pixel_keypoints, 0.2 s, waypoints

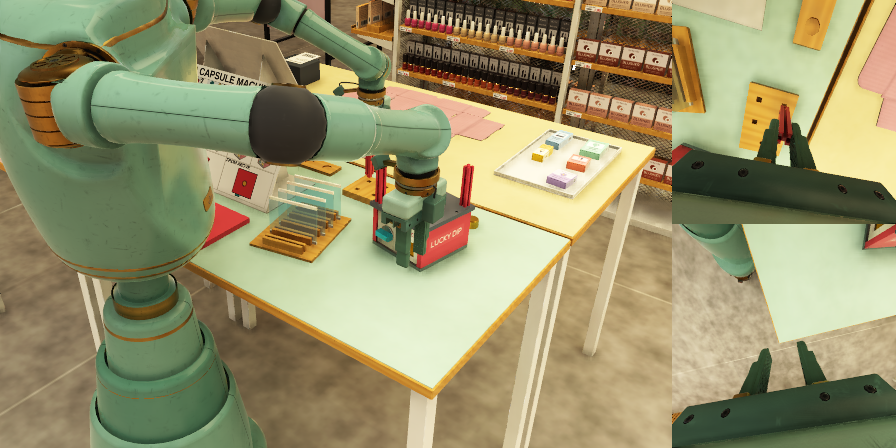R 122 47 1095, 0 86 52, 65 -40 65, 37. L 86 -195 1698, 1 85 52, 58 -43 69, 16. Base. Camera 831, 0 -85 -52

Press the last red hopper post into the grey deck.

R578444500 L534309497536375494531379500 B500500500
